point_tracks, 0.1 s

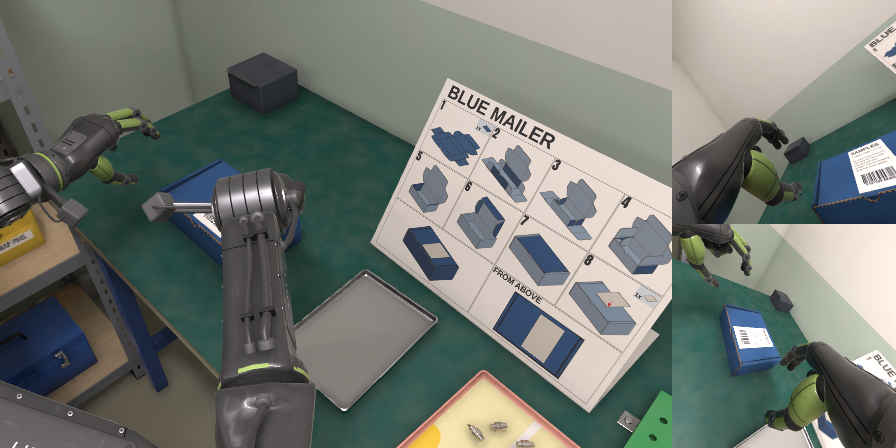R -95 16 774, 0 60 80, 1 -80 60, 70, tips 14 5 124, 24 89 125, 6 89 125, -10 41 66, -21 39 60. L -303 -106 881, 36 9 93, -36 93 5, 60, tips 15 -10 124, 24 -84 125, 7 -84 125, -10 -40 66, -21 -39 60. Base. Camera 1506, 0 -73 -69
0: (254.7, 175.7, 0.678)
1: (262.3, 262.4, 0.747)
2: (267.7, 208.6, 0.801)
3: (0.014, 0.005, 0.124)
4: (0.024, 0.089, 0.125)
5: (0.006, 0.089, 0.125)
6: (-0.010, 0.041, 0.066)
7: (-0.021, 0.039, 0.060)
10: (78.3, 135.9, 0.770)
11: (130.1, 178.4, 0.883)
12: (147.8, 130.0, 0.879)
13: (0.015, -0.010, 0.124)
14: (0.024, -0.084, 0.125)
15: (0.007, -0.084, 0.125)
16: (-0.010, -0.040, 0.066)
17: (-0.021, -0.039, 0.060)
base: (0.000, 0.000, 0.000)

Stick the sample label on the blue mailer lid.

0: (255.3, 175.4, 0.679)
1: (262.9, 262.1, 0.748)
2: (268.2, 208.3, 0.802)
3: (0.015, 0.004, 0.124)
5: (0.006, 0.090, 0.125)
7: (-0.021, 0.039, 0.059)
10: (76.7, 135.7, 0.768)
11: (128.8, 178.4, 0.881)
12: (146.6, 129.8, 0.878)
13: (0.015, -0.009, 0.124)
14: (0.024, -0.085, 0.125)
15: (0.007, -0.085, 0.125)
16: (-0.010, -0.040, 0.067)
